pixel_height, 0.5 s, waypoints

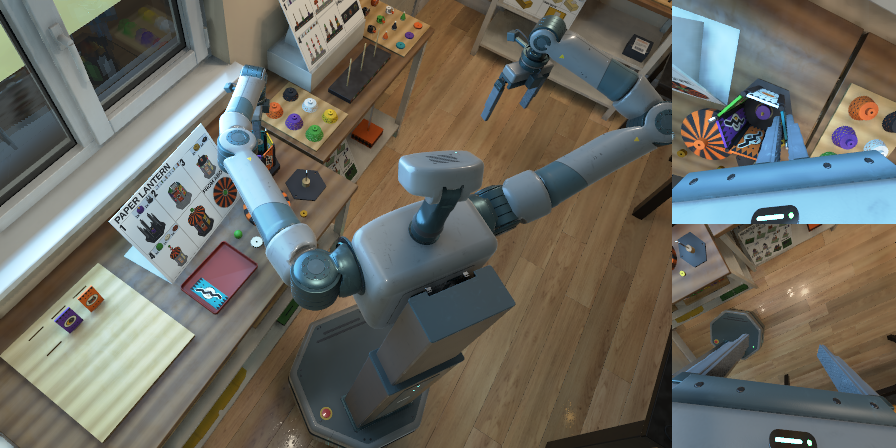R 583 1015 984, 0 100 0, 91 0 42, 128. L -151 1361 1128, 0 100 0, 4 0 100, 11. Base. Camera 1490, 8 87 49, 100 -9 0

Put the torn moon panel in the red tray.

R504108475500500500500 L257132129500500500507 B500500500
